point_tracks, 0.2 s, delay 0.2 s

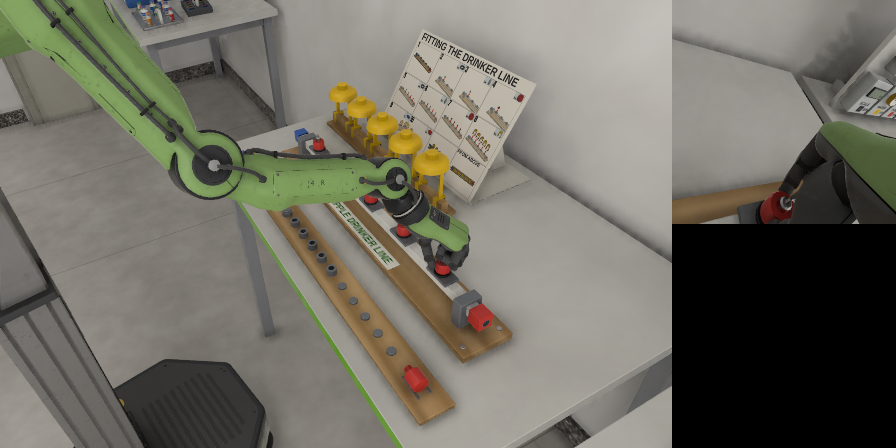R 196 72 976, 7 74 67, 97 11 -23, 13, tips 15 28 124, 15 65 125, 6 45 62, -11 43 56. Base. Camera 786, -7 -77 -63
0: (447.2, 212.8, 0.896)
1: (433.8, 261.3, 0.980)
2: (451.9, 263.5, 0.973)
3: (0.015, 0.028, 0.124)
4: (0.015, 0.065, 0.125)
5: (0.006, 0.045, 0.062)
6: (-0.011, 0.043, 0.056)
base: (0.000, 0.000, 0.000)

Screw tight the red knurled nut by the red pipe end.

0: (443.2, 221.0, 0.883)
1: (437.8, 260.5, 0.979)
2: (448.6, 263.2, 0.972)
3: (0.019, 0.045, 0.119)
4: (0.017, 0.051, 0.121)
5: (0.006, 0.044, 0.063)
